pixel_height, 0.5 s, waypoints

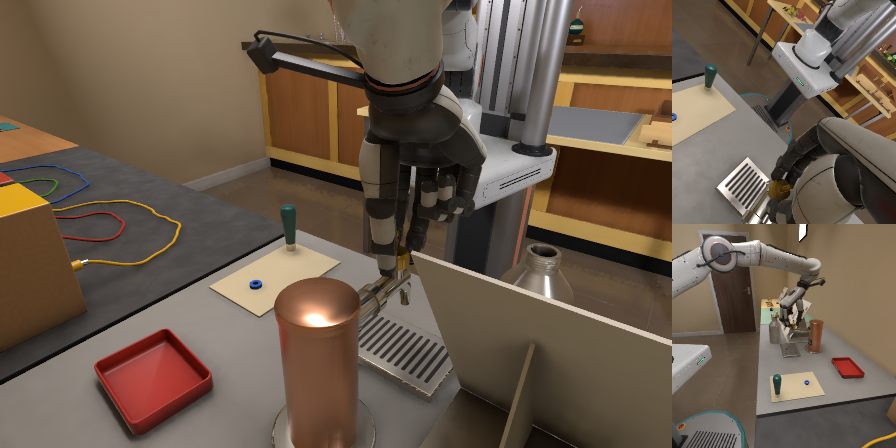R 64 246 419, -5 99 -13, 47 14 87, 22, tips 22 44 176, 34 86 178, 9 87 178, -14 58 86, -30 57 78. Base. Camera 415, -1 45 89, 100 2 0

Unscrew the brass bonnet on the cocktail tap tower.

R393249171500374501485t504536487i497480493m499482492r500501495l500502495 B500500500
